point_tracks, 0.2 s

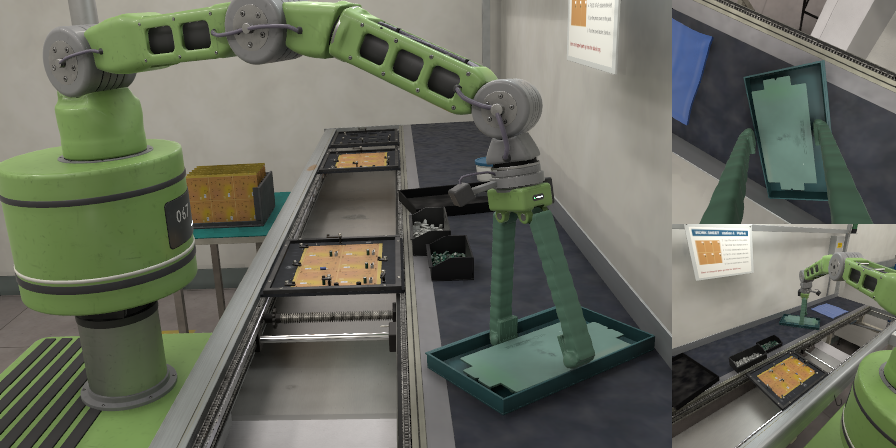R 274 162 956, 16 98 12, -47 -4 88, 118. Camera 479, -7 -96 -29
0: (526.3, 256.8, 0.941)
1: (576.8, 353.4, 0.895)
2: (503.2, 334.4, 1.017)

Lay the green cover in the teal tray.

0: (526.4, 253.9, 0.941)
1: (577.2, 350.4, 0.895)
2: (503.3, 331.8, 1.017)
